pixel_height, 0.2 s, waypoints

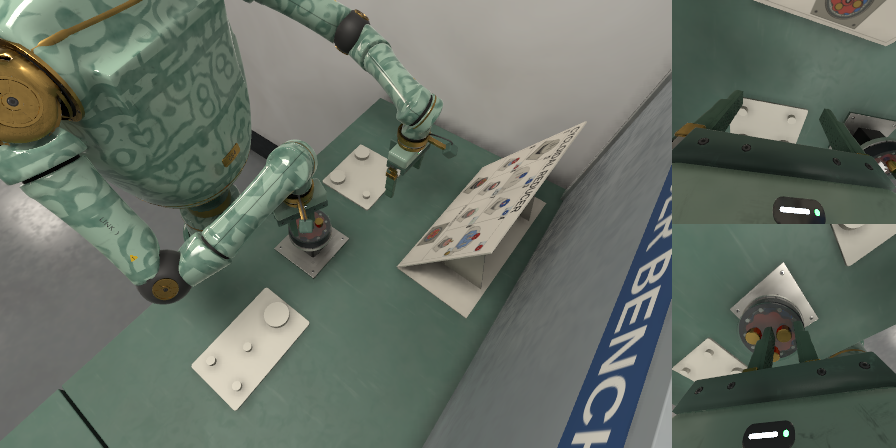R -80 693 432, 0 100 0, -88 0 -47, 28. L 162 695 576, 0 100 0, -64 0 -77, 108. Base. Camera 806, -1 84 54, 100 1 0

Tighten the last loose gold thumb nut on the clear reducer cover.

R301226114500560500481 L402176112500498500500 B500500500
